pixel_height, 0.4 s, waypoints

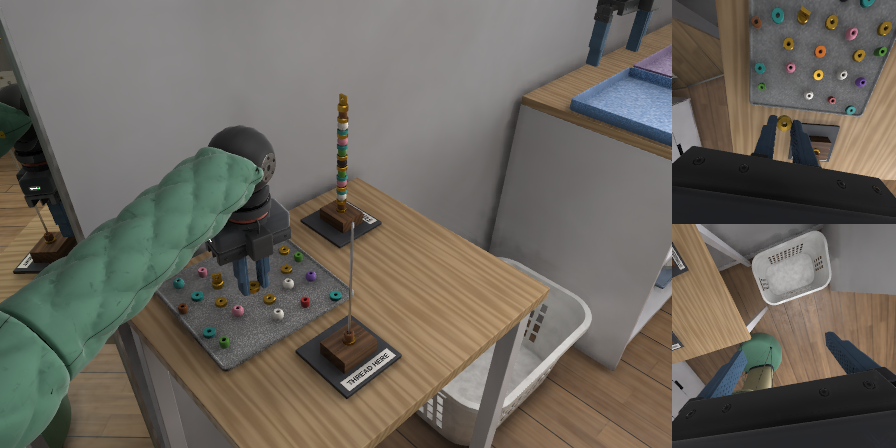R 481 349 972, 0 100 0, 80 0 60, 110. L -117 582 635, 0 100 0, 83 0 56, 20. Base. Camera 712, 1 60 80, 100 -1 0

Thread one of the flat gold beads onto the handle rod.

R614049363 L271243207500506500498 B500500500
